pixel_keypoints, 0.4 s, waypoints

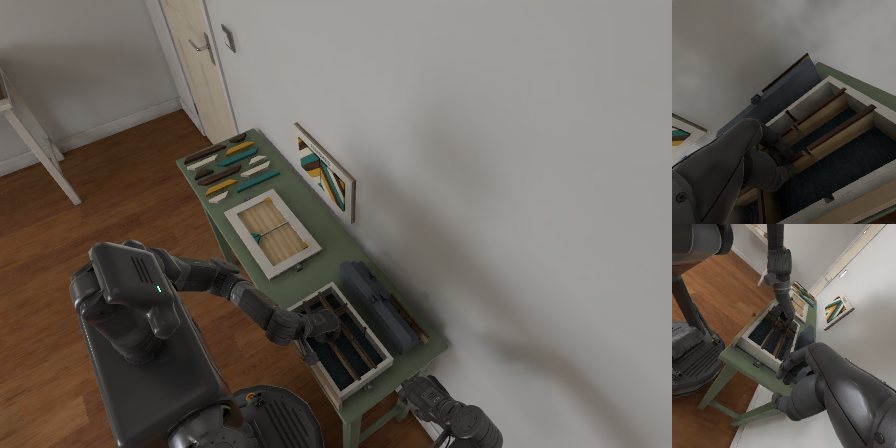R 178 422 949, -4 55 83, -57 -70 44, 19, tips 15 30 124, 24 64 125, 6 64 126, -10 40 65, -21 39 59. L -19 327 1184, 9 60 80, -82 50 -27, 3, tips 16 -37 124, 24 -55 126, 6 -55 125, -9 -41 60, -21 -40 55. Base. Camera 1185, -2 -62 -78

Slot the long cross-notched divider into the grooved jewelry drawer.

R586753500582782498569756502t500500500i500500500m500500500r500500500l500500500 L488642498488672498497662500t500501500i500499500m500499500r500500500l500500500 B500500500
